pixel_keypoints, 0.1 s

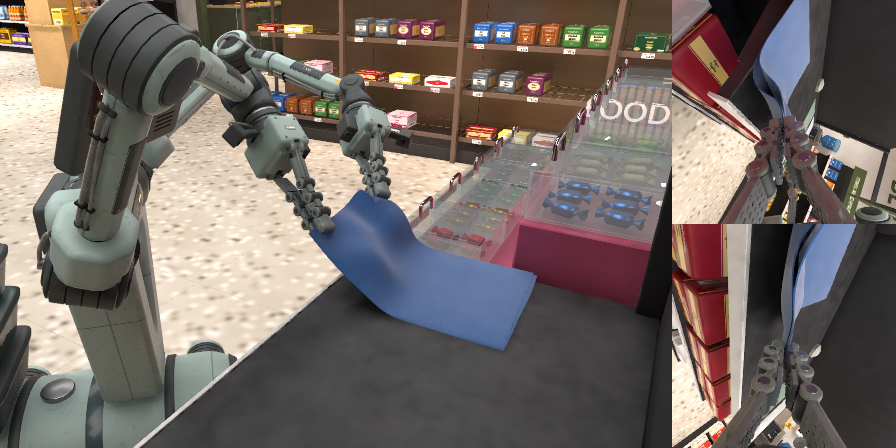R -22 0 752, 47 81 -35, 54 -58 -61, 2. L 67 -52 872, 13 76 -64, 51 -61 -61, 2. Camera 1350, -1 -91 -41

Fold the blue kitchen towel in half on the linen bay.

R451383483484494485492483488 L536362488551435491544445488
